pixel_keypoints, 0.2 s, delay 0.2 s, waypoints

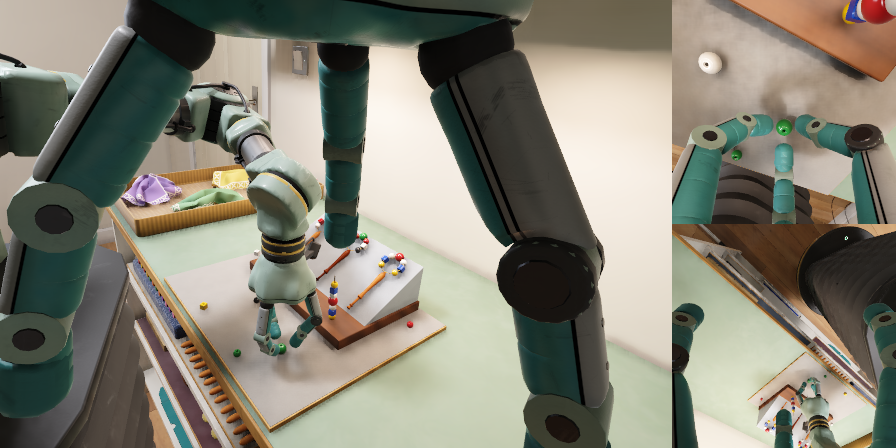R -9 33 141, -7 91 41, -79 -30 54, 142, tips 0 -82 147, 71 41 147, -71 41 147. L -84 176 606, -7 91 41, 100 4 9, 23, tips 0 20 146, 17 -10 146, -17 -10 146. Base. Camera 448, 7 -91 -41

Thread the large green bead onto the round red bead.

R497086500718847496346524505 L446579507460677507430677506t500499500i499500500m501500499 B500500500
